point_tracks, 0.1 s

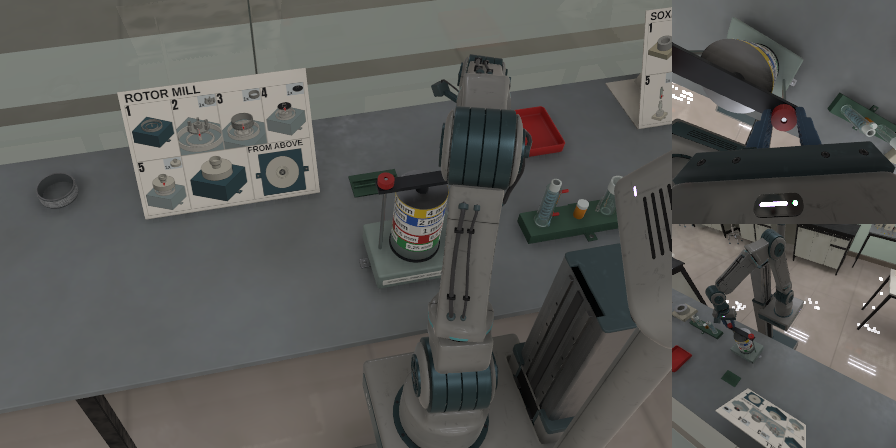R 250 -112 1325, 0 62 78, 70 -55 44, 31. Base. Camera 1238, 0 -62 -78
0: (471.4, 121.0, 1.231)
1: (453.5, 172.8, 1.314)
2: (469.5, 159.5, 1.336)
base: (0.000, 0.000, 0.000)

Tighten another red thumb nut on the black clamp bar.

0: (471.8, 121.2, 1.230)
1: (452.2, 168.8, 1.320)
2: (471.9, 163.8, 1.329)
